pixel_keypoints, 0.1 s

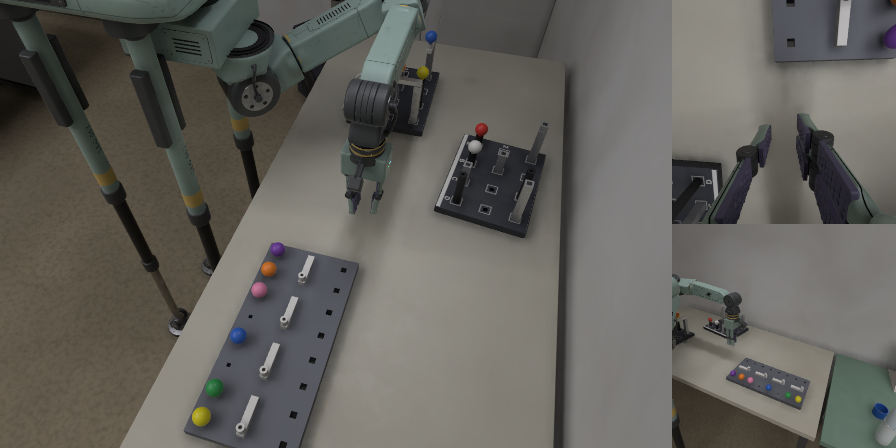R 57 -43 1015, 2 63 78, -95 -24 21, 28. Base. Camera 876, -1 -63 -78

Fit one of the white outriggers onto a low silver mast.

R506426485518494486495486486 B500500500
